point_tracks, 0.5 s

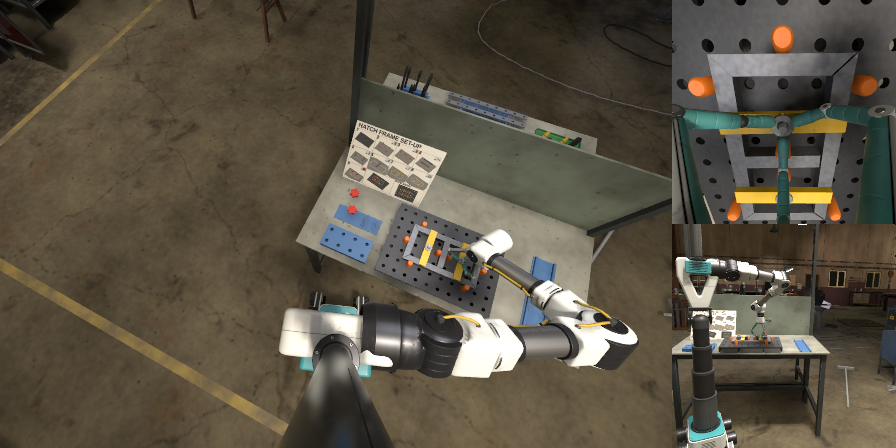R 546 170 1178, 1 36 93, -82 54 -20, 25, tips 0 -19 166, 16 9 167, -17 9 167. Base. Camera 2043, -1 -36 -93
0: (471.2, 254.5, 1.066)
1: (462.2, 258.6, 1.183)
2: (454.9, 264.3, 1.174)
3: (0.000, -0.019, 0.166)
4: (0.016, 0.009, 0.167)
5: (-0.017, 0.009, 0.167)
base: (0.000, 0.000, 0.000)

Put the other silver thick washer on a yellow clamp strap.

0: (471.1, 255.0, 1.068)
1: (461.9, 259.1, 1.184)
2: (454.9, 264.5, 1.176)
4: (0.016, 0.008, 0.167)
5: (-0.017, 0.008, 0.167)
